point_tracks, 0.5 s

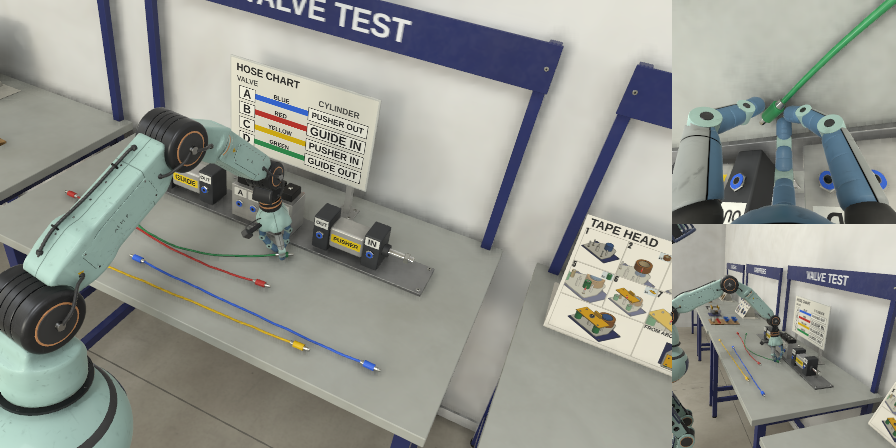R -155 64 1565, 8 75 66, -29 -62 73, 17, tips 0 -32 146, 8 4 147, -7 4 147. Base. Camera 1032, 11 -79 -60
0: (271.7, 213.2, 1.486)
1: (279.7, 251.0, 1.552)
2: (276.7, 242.3, 1.579)
3: (0.000, -0.032, 0.146)
4: (0.008, 0.004, 0.147)
5: (-0.007, 0.004, 0.147)
base: (0.000, 0.000, 0.000)

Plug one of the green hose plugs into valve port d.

0: (272.0, 215.4, 1.490)
1: (279.9, 252.9, 1.556)
2: (277.1, 244.4, 1.583)
3: (0.000, -0.032, 0.147)
4: (0.007, 0.004, 0.146)
